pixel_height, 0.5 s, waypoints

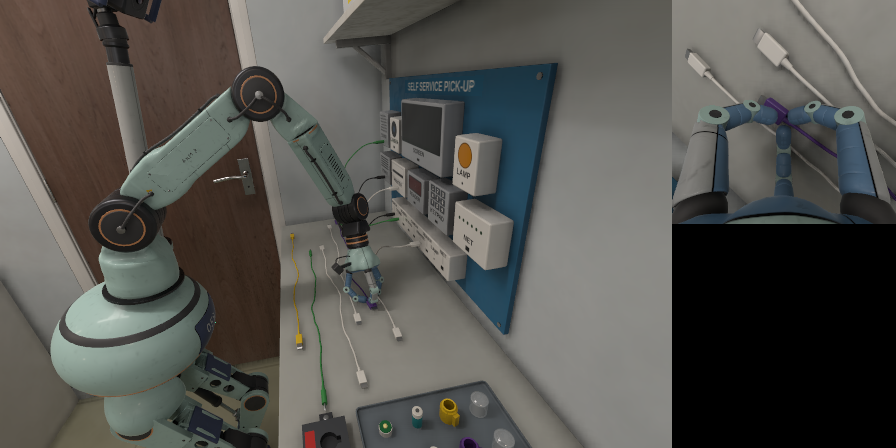R 39 534 656, 12 92 -37, -27 39 88, 14, tips 0 -17 132, 12 7 134, -13 7 133. Base. Camera 539, -4 42 91, 100 9 0

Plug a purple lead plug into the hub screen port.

R369302000500501501486t500503499i494497497m506497498 B500500500
